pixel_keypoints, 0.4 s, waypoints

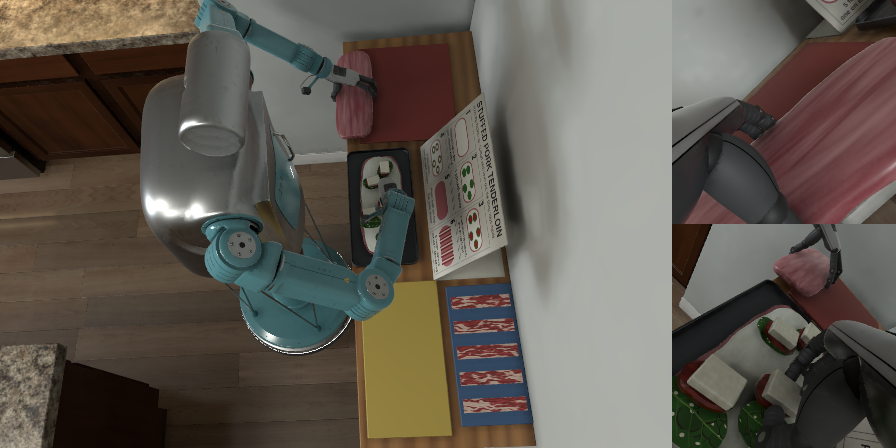R 146 -62 1611, 9 38 92, -9 -92 39, 16, tips 17 24 107, 17 67 108, 6 44 66. L 62 -408 1795, 33 41 85, -94 7 33, 96, tips 17 21 118, 22 -111 121, 2 -106 122. Base. Camera 2367, -9 -38 -92

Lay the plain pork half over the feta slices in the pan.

R552443498553475500552465496t499505497i501494498m500501498 L507273499501312499536305499t497495502i500503501m501512500 B500500500
